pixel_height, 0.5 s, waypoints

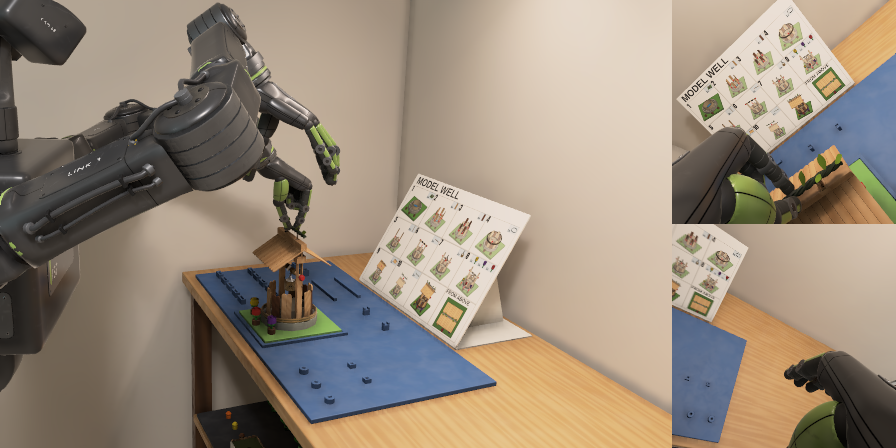R -60 209 1034, 0 100 0, 99 0 15, 96, tips 15 -12 123, 21 106 124, 4 106 125, -13 107 122, -28 104 102. L -72 376 1371, 1 100 2, -92 2 -38, 0, tips 16 -39 124, 16 -56 126, 7 -45 66, -10 -42 59, -21 -40 54. Base. Camera 601, 1 26 96, 100 -4 0

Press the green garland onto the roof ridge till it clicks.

R288173393t500500500 L291224221501501495500t500495498i500506498m500501501r500500500l500500500 B500500500
